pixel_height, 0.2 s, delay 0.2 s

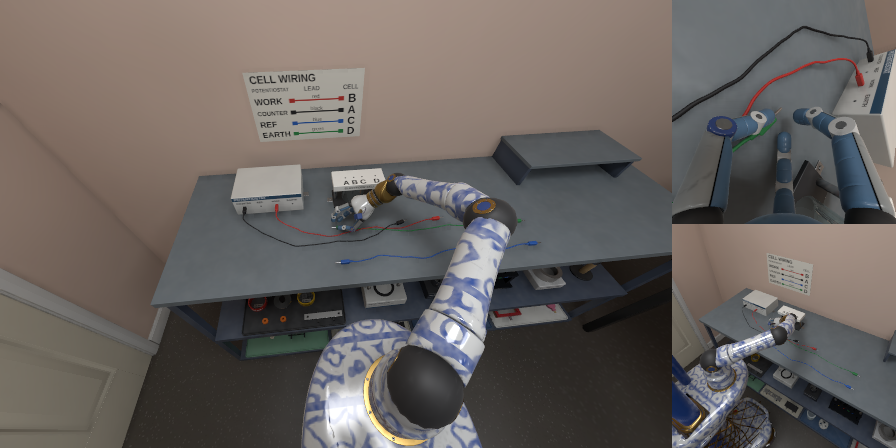R 10 696 592, -74 67 -5, -39 -37 84, 26, tips 0 -21 147, 18 10 147, -18 11 147. Base. Camera 726, 0 77 64, 100 0 0

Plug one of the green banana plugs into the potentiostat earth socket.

R342220036501500515501t500499501i499500499m500500500 B500500500
